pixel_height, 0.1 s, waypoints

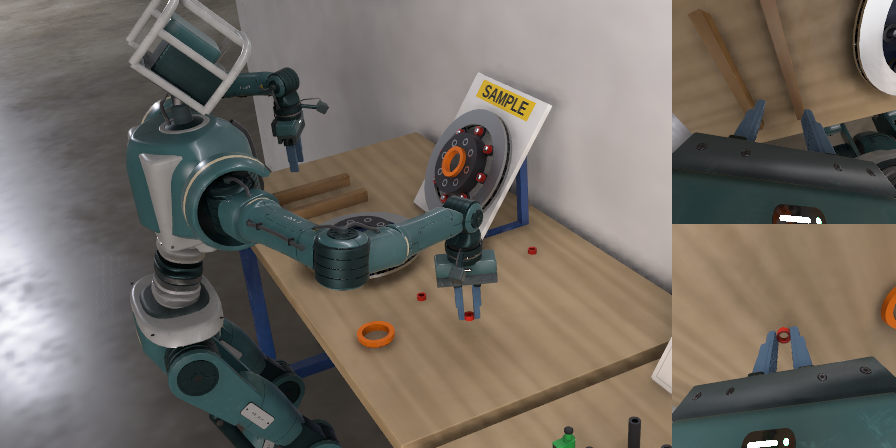R 137 918 1365, 1 100 0, -100 1 5, 18. L -205 820 1965, 1 100 0, -15 0 -99, 52. Base. Camera 968, -6 45 89, 99 13 0

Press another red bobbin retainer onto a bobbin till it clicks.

R443292058501495501490 L295161149 B500500500
